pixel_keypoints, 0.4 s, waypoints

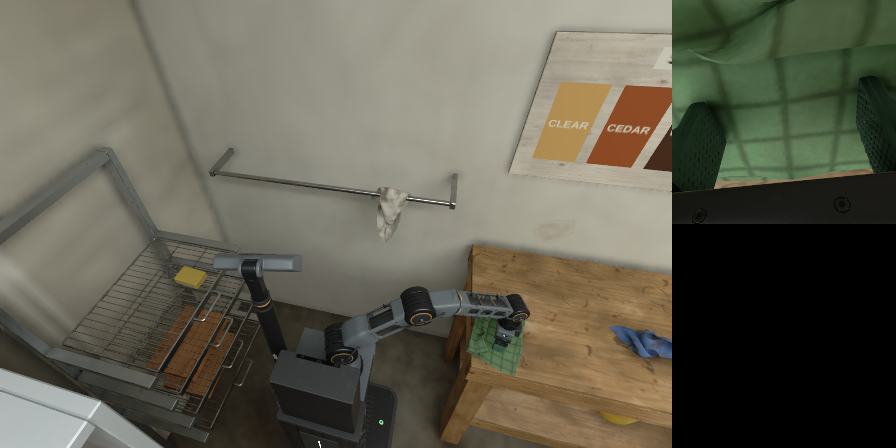R 601 413 1308, 6 72 69, 45 -63 63, 89. Camera 2147, -5 -72 -69

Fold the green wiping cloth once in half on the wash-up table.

R659638509651686504651644513
